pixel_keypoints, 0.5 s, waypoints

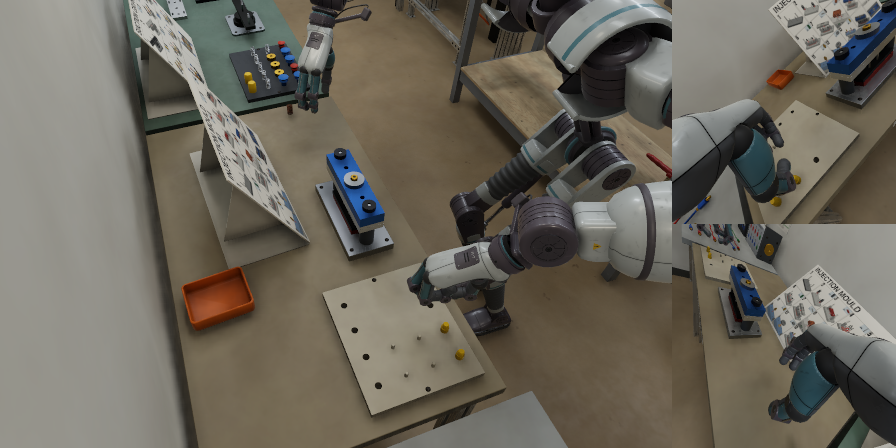R -47 -333 1262, -1 65 76, -43 68 -59, 67, tips 21 14 153, 33 102 155, 9 102 154. L 199 140 909, 0 65 76, 100 -2 2, 12, tips 24 -36 133, 26 -81 135, 8 -55 93. Base. Camera 885, 0 -65 -76

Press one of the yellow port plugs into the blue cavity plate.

R480245500489294502472322498t500500500i500499500m500500500 L625595510619646509606647508t500500499i500500500m499500500 B500500500
